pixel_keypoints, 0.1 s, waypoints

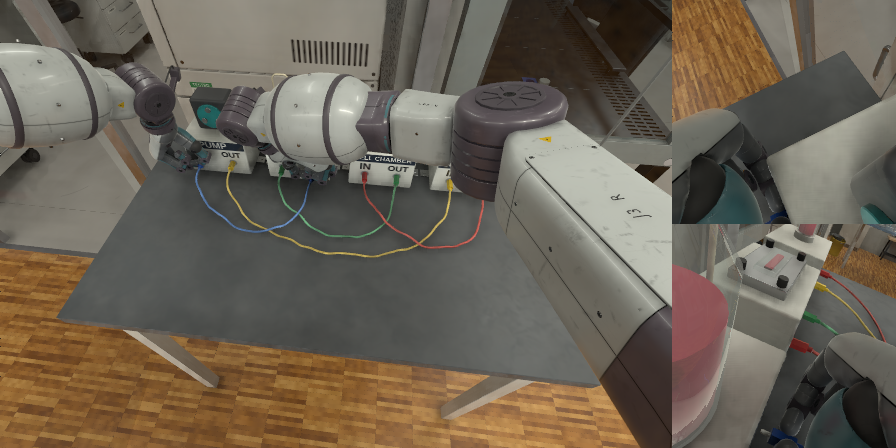R -59 -111 825, -3 42 91, 99 14 -3, 0, tips 25 43 133, 27 70 136, 9 56 79. L -348 -149 856, 51 42 75, 86 -21 -47, 0, tips 24 -42 133, 28 -68 136, 9 -56 78. Base. Head 7 53. Camera 628, 0 -60 -80

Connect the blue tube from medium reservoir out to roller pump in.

R473388498471432498479433498t501504498i500495498m500500500 L324371498368412498363415498t503492496i500506497m500500500 B499500500 E503499
